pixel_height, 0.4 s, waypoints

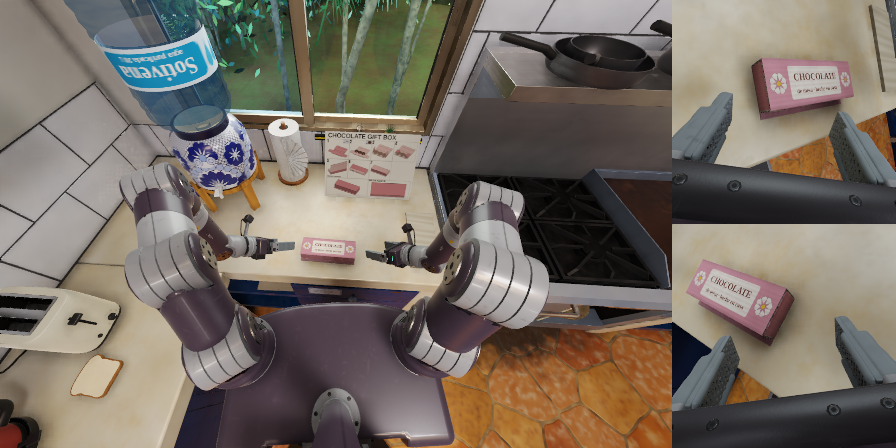R 159 744 380, -57 67 48, 80 30 53, 90. L -197 729 395, 63 66 41, 77 -49 -40, 90. Base. Camera 864, 0 83 55, 100 0 0

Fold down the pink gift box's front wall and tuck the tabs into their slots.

R378248119500500500500 L282243135500500500500 B500500500
